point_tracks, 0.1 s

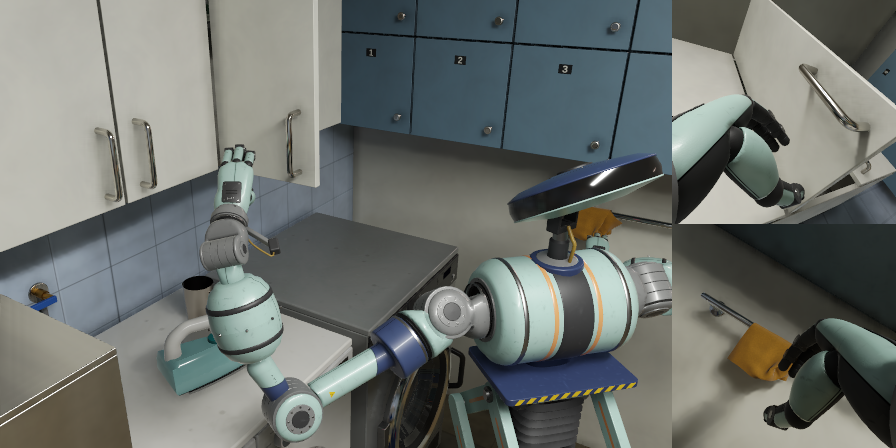R 766 91 1856, 27 24 93, 21 -96 19, 45, tips 15 17 125, 21 77 125, 4 77 125, -13 78 122. L -170 -96 1198, 1 -22 98, -1 98 22, 49, tips 15 -15 124, 21 -79 125, 4 -80 125, -12 -80 121. Camera 1716, 0 -92 -39
0: (593.4, 244.9, 1.744)
1: (587.3, 263.7, 1.849)
2: (590.2, 242.7, 1.862)
3: (0.015, 0.017, 0.125)
4: (0.021, 0.077, 0.125)
5: (0.004, 0.077, 0.125)
6: (-0.013, 0.078, 0.122)
10: (237.7, 183.5, 1.081)
11: (248.1, 191.3, 1.205)
12: (247.3, 156.0, 1.190)
13: (0.015, -0.015, 0.124)
14: (0.021, -0.079, 0.125)
15: (0.004, -0.080, 0.125)
16: (-0.012, -0.080, 0.121)

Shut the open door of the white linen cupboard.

0: (593.4, 244.9, 1.744)
1: (587.3, 263.7, 1.850)
2: (590.2, 242.7, 1.862)
3: (0.015, 0.016, 0.124)
6: (-0.013, 0.077, 0.121)
10: (248.4, 179.5, 1.100)
11: (256.3, 187.7, 1.224)
12: (255.8, 152.9, 1.209)
16: (-0.012, -0.079, 0.121)
